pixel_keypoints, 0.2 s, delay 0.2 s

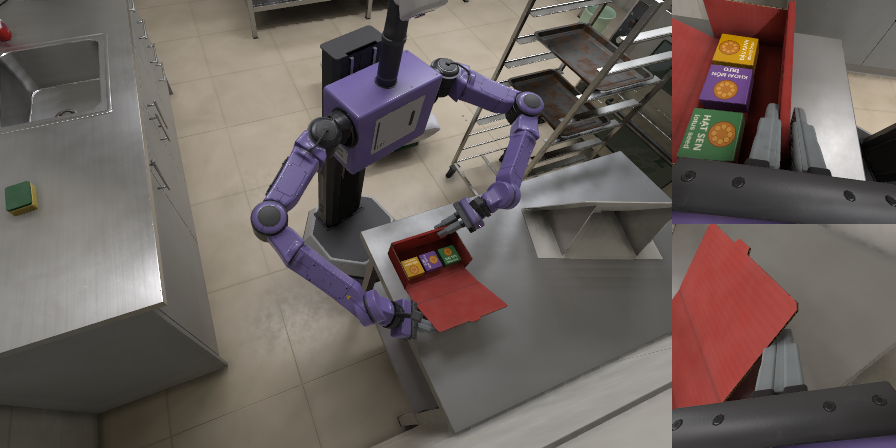R 260 286 948, 84 37 39, -13 85 -51, 0. L 331 21 1101, -80 51 33, -30 -80 51, 13. Base. Camera 1802, 3 -52 -85

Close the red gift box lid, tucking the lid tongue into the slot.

R560607445592612464593623463 L637480498601504498603512504 B500500500
